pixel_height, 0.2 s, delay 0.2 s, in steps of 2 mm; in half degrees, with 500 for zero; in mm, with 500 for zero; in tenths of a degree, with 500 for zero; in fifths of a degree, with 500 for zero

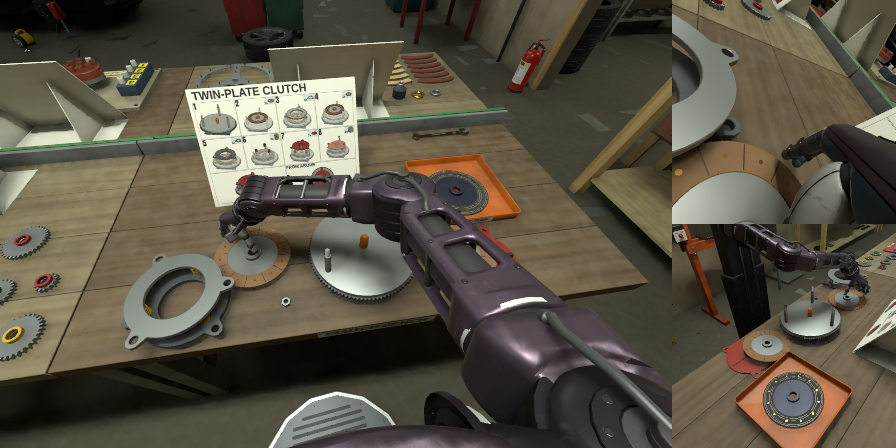R -235 543 374, -3 99 -11, -84 4 54, 81, tips 13 -10 103, 20 87 105, 5 89 105, -8 34 55, -18 32 50. Base. Head -13 52. Camera 1434, 0 79 62, 100 0 0

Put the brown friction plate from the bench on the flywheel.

R235238444500495500500t500500501i500502499m500500500r500500500l500500499 B500500500
